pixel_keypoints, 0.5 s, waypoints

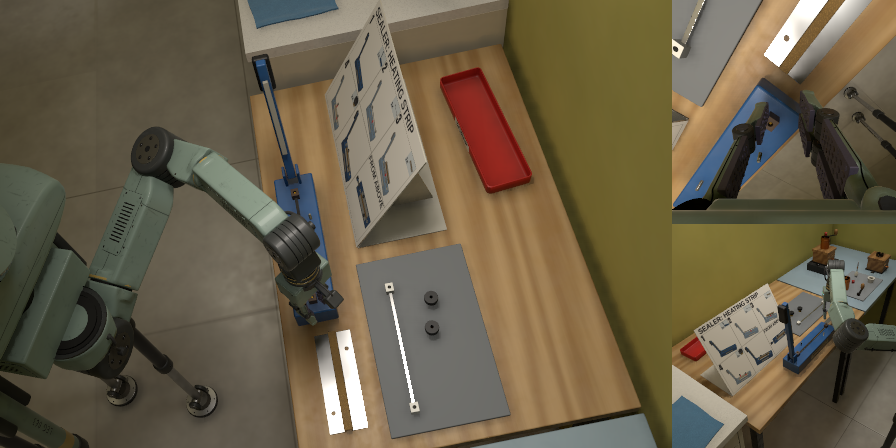R -41 150 1366, 12 49 86, -67 68 -30, 32. Base. Camera 1351, -12 -49 -86

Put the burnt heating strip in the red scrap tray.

R463555516487592510460603520
